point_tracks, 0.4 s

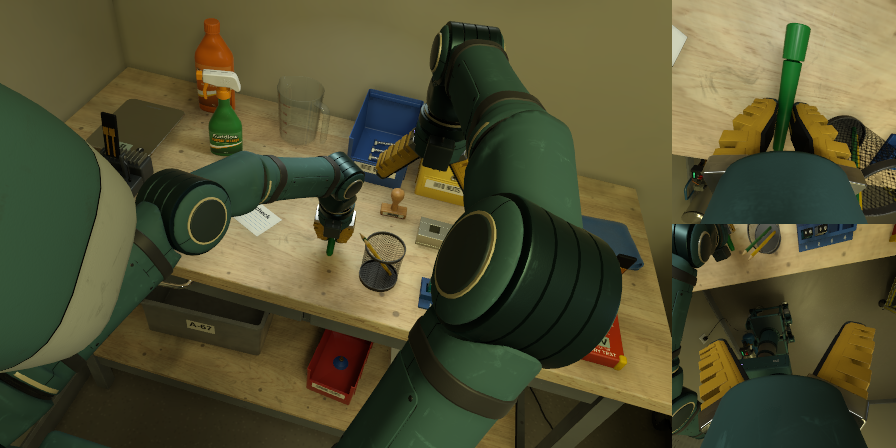R 128 -57 733, -11 69 71, 96 26 -10, 87. L -6 19 1092, -7 53 84, 98 17 -3, 11. Camera 851, 11 -69 -71
0: (448.2, 111.2, 0.647)
1: (388.8, 173.4, 0.738)
2: (462.7, 192.2, 0.728)
10: (336.4, 199.4, 0.991)
11: (339.5, 233.3, 1.092)
12: (325.1, 230.7, 1.093)

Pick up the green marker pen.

0: (440.0, 116.1, 0.679)
1: (379.0, 170.7, 0.765)
2: (439.6, 192.1, 0.765)
10: (324.2, 192.2, 0.970)
11: (331.3, 227.5, 1.070)
12: (319.4, 226.0, 1.072)
